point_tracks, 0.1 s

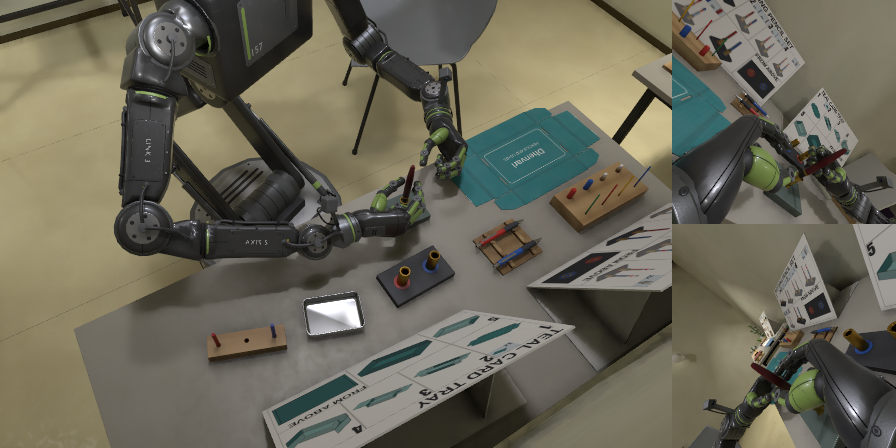R 142 -74 992, 48 -73 49, 88 41 -25, 17, tips 15 31 125, 24 63 126, 6 62 126, -9 40 64, -21 40 59. L 204 -122 1057, -59 67 -45, -80 -51 30, 24, tips 15 -27 124, 24 -66 125, 6 -67 125, -9 -40 66, -21 -39 59. Base. Camera 1640, 3 -54 -84
0: (380.5, 230.0, 0.933)
1: (398.3, 181.7, 0.996)
2: (415.3, 189.0, 0.987)
3: (0.015, 0.031, 0.125)
4: (0.024, 0.063, 0.126)
5: (0.006, 0.062, 0.126)
6: (-0.009, 0.040, 0.064)
7: (-0.021, 0.040, 0.059)
10: (459.3, 132.0, 1.111)
11: (422.9, 160.3, 1.064)
12: (440.9, 170.3, 1.050)
13: (0.015, -0.027, 0.124)
14: (0.024, -0.066, 0.125)
15: (0.006, -0.067, 0.125)
16: (-0.009, -0.040, 0.066)
17: (-0.021, -0.039, 0.059)
base: (0.000, 0.000, 0.000)

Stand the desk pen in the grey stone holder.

0: (380.4, 230.0, 0.933)
1: (400.1, 182.6, 0.995)
2: (413.3, 188.3, 0.988)
3: (0.015, 0.036, 0.125)
4: (0.024, 0.058, 0.126)
5: (0.006, 0.057, 0.126)
6: (-0.010, 0.041, 0.066)
13: (0.015, -0.028, 0.124)
14: (0.024, -0.067, 0.125)
15: (0.006, -0.066, 0.125)
16: (-0.009, -0.041, 0.066)
